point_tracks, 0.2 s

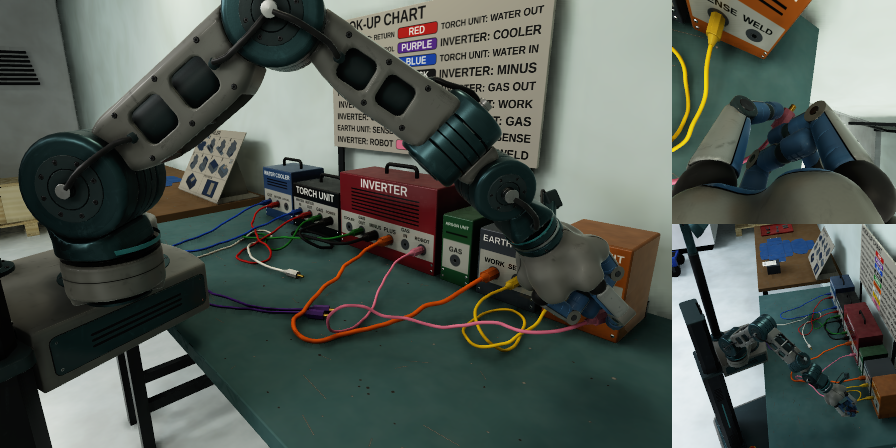R 356 119 581, 69 63 35, 23 27 -93, 11, tips 0 -14 157, -12 0 129, 0 16 156, 23 0 97. Base. Camera 391, -2 -96 -28
0: (555.4, 257.5, 0.538)
1: (591.7, 306.5, 0.595)
2: (610.7, 317.3, 0.566)
3: (0.000, -0.014, 0.157)
4: (-0.012, 0.000, 0.129)
5: (0.000, 0.016, 0.156)
6: (0.023, 0.000, 0.097)
base: (0.000, 0.000, 0.000)

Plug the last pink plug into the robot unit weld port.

0: (554.2, 256.3, 0.563)
1: (583.0, 301.9, 0.626)
2: (595.8, 307.7, 0.609)
3: (0.000, -0.004, 0.152)
4: (-0.013, 0.000, 0.129)
5: (0.000, 0.005, 0.151)
6: (0.024, 0.000, 0.099)
